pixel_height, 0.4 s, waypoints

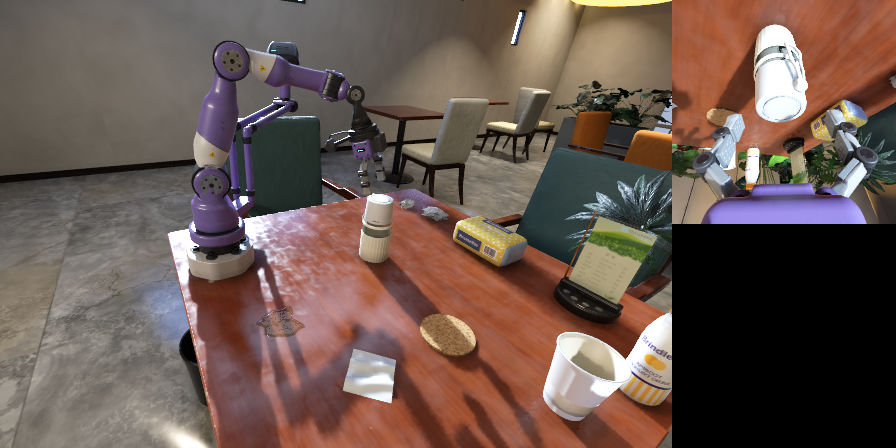R 109 263 705, 31 95 -7, 42 -7 90, 82. Camera 447, 3 46 89, 100 -6 0

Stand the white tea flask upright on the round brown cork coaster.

R378214115491506500500
